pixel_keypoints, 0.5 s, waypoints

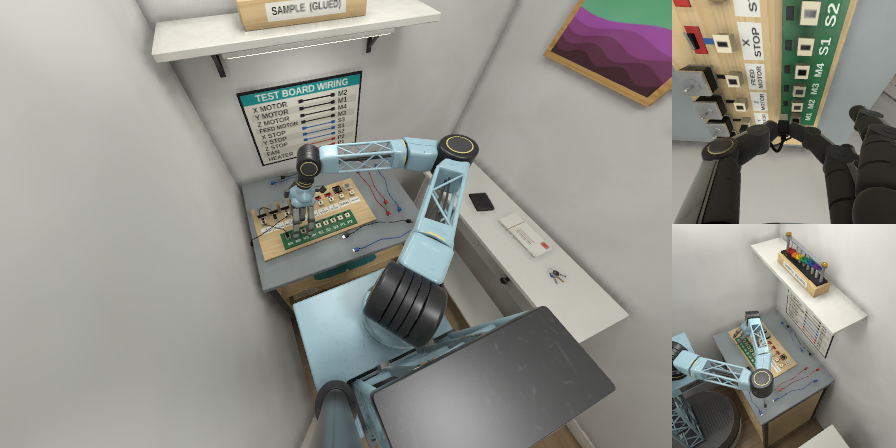R -167 -34 937, -28 62 73, 38 77 -50, 9, tips 0 -18 175, 30 94 176, 0 14 178, -30 95 176. Base. Camera 897, 0 -54 -84

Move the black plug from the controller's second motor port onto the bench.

R460445482461473491462477498t500513495i500501500m500478490r500500500 B500500500
